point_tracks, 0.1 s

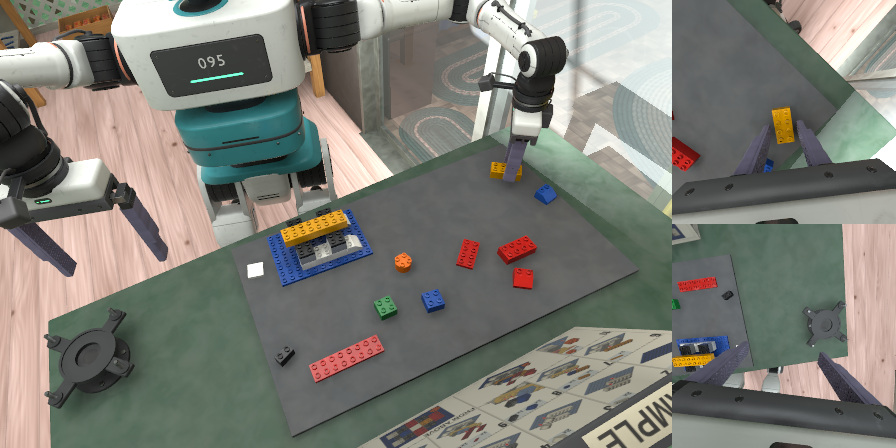R -326 50 627, 11 63 77, -99 16 0, 128. L 382 -125 936, 10 63 77, 28 -76 58, 48. Base. Camera 718, -10 -63 -77
0: (64.3, 203.1, 0.534)
1: (162.5, 249.0, 0.627)
2: (63.3, 265.4, 0.627)
10: (522.4, 121.7, 0.843)
11: (509.9, 155.6, 0.956)
12: (508.6, 176.7, 0.916)
base: (0.000, 0.000, 0.000)

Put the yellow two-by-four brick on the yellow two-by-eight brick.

0: (64.2, 203.1, 0.534)
1: (162.5, 249.0, 0.627)
2: (63.3, 265.5, 0.627)
10: (521.8, 123.1, 0.846)
11: (509.4, 156.9, 0.959)
12: (508.3, 177.9, 0.919)
